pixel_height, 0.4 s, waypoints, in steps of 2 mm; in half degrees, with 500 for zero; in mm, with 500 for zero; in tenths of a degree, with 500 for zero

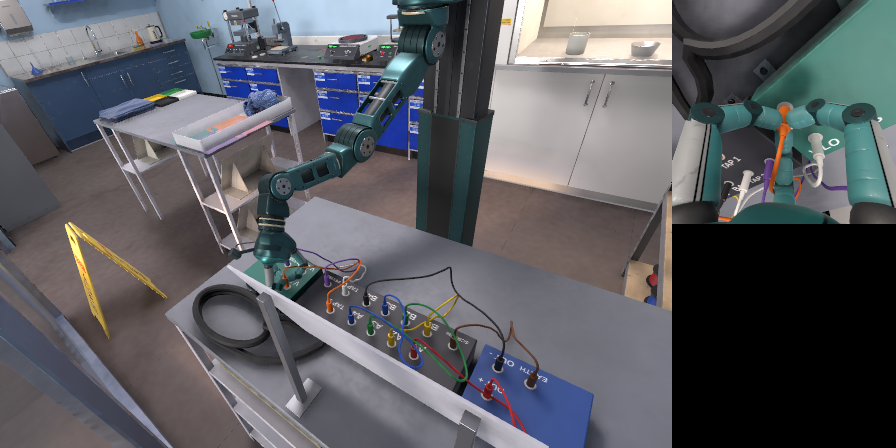R -202 611 585, 2 100 -5, 33 4 94, 8, tips 0 -11 135, 10 6 136, -11 7 136. Base. Camera 1503, -7 60 79, 99 12 0

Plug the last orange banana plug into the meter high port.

R287285438501500499492t500513490i481489484m519489484 B500500500
